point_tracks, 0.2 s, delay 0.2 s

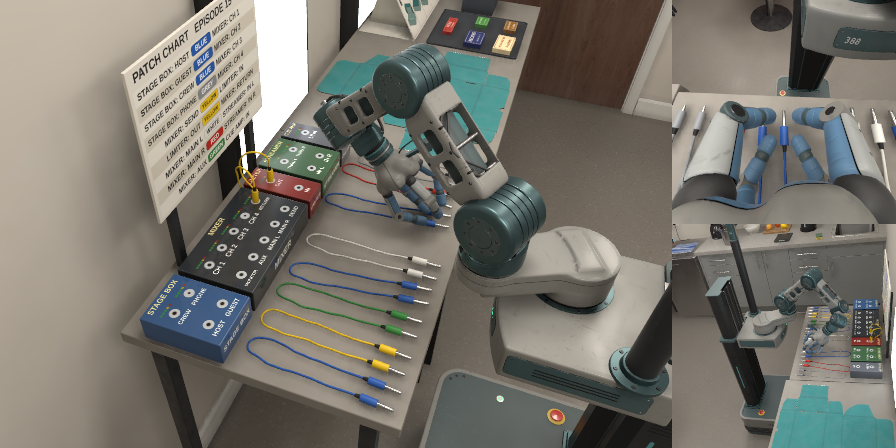R 202 -31 1297, 66 67 33, -70 71 -4, 36, tips 0 -28 158, 28 0 158, 0 28 157, -28 0 157. Base. Camera 1758, 2 -73 -68
0: (394.0, 169.0, 1.257)
1: (438.3, 199.1, 1.298)
2: (420.0, 217.7, 1.295)
3: (0.000, -0.028, 0.158)
4: (0.028, 0.000, 0.158)
5: (0.000, 0.028, 0.157)
6: (-0.028, 0.000, 0.157)
base: (0.000, 0.000, 0.000)

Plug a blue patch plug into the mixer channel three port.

0: (393.5, 172.2, 1.262)
1: (437.6, 202.0, 1.304)
2: (419.3, 220.6, 1.301)
3: (0.000, -0.028, 0.157)
4: (0.027, 0.000, 0.157)
